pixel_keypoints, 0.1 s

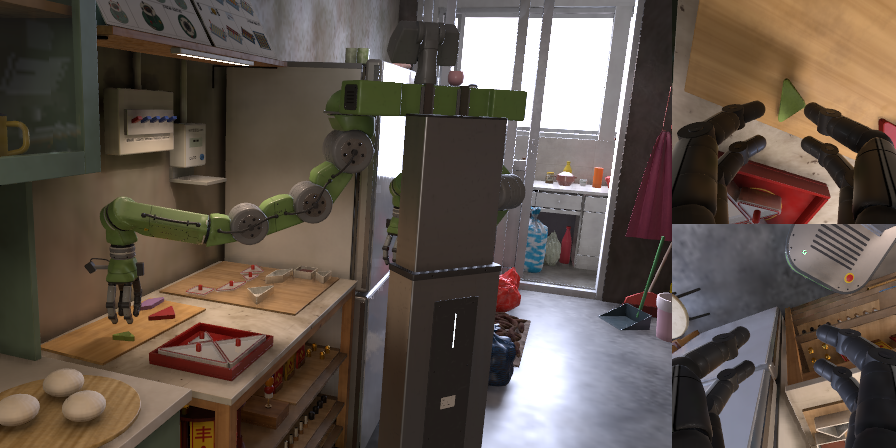R 210 121 1995, -5 98 20, -59 13 -80, 60, tips 18 -38 147, 18 37 147, -18 37 147, -18 -38 147. L -526 226 1471, -3 98 20, -4 -20 98, 34, tips 18 25 147, 18 -25 147, -18 -25 147, -18 25 147. Base. Camera 616, 5 -98 -20

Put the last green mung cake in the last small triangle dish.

R563500500567549502553555498t500500500i500500500m500500500r500500500 L287564502292629500285638505t500500500i500500500m500500500r500500500 B500500500
